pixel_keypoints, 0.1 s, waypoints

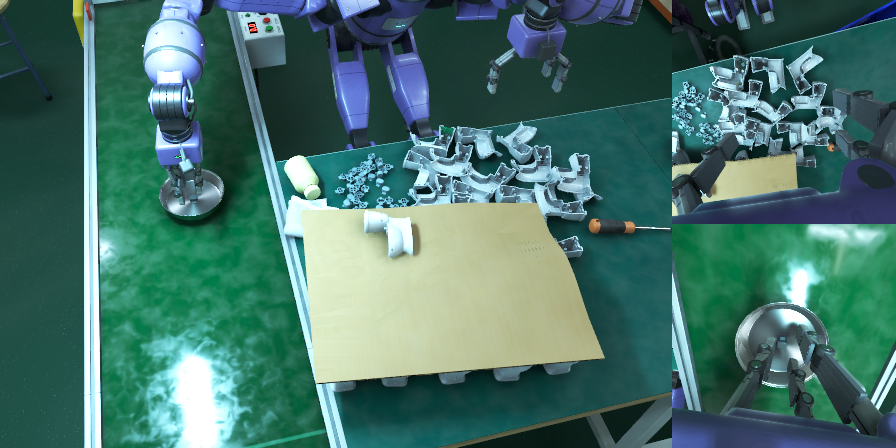R -334 -85 1504, -1 64 77, -99 8 -9, 25. L 409 -304 1456, -1 63 78, 97 -18 15, 128. Camera 1185, 1 -63 -78

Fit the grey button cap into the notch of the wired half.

R347386501365438504346447498 L696226500713287500651301500
